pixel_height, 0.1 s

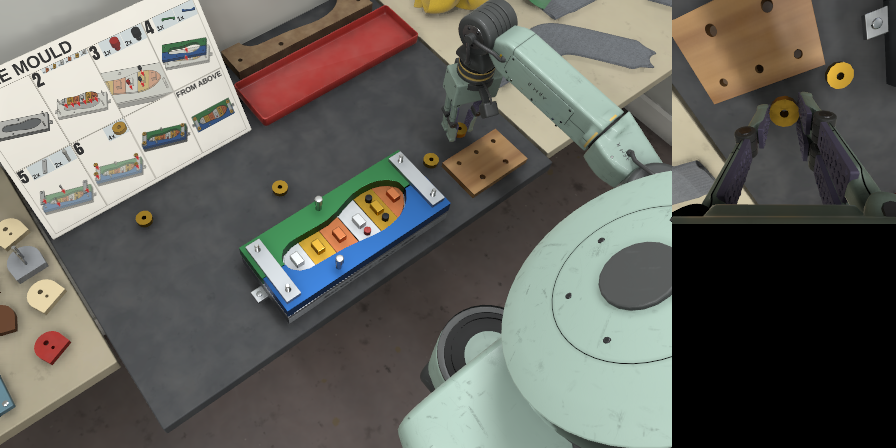R 251 979 784, 0 100 0, -96 0 -29, 27. Base. Camera 1038, 1 87 50, 100 -2 0

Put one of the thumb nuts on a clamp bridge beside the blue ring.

R459122063500500500487 B500500500
